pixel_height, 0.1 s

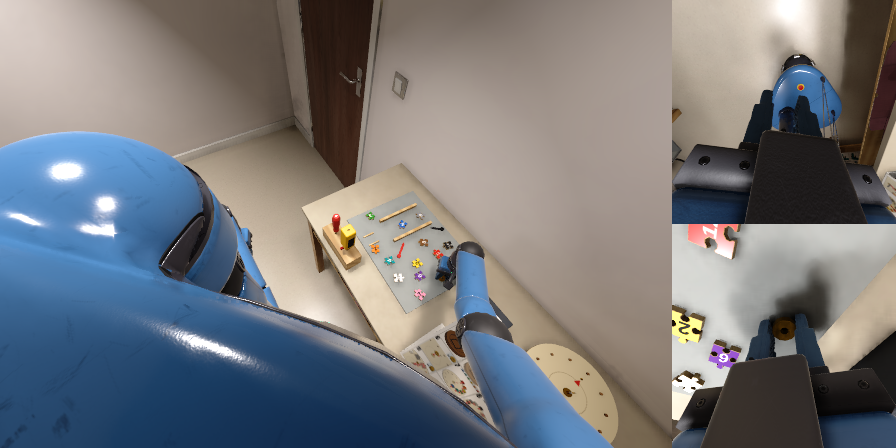R 417 916 314, 0 100 0, 92 0 -40, 26. L -306 743 336, 0 100 0, 99 0 15, 26. Base. Camera 938, 0 85 52, 100 0 0

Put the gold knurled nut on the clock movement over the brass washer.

R444274047500500500497 L244253196 B500500500
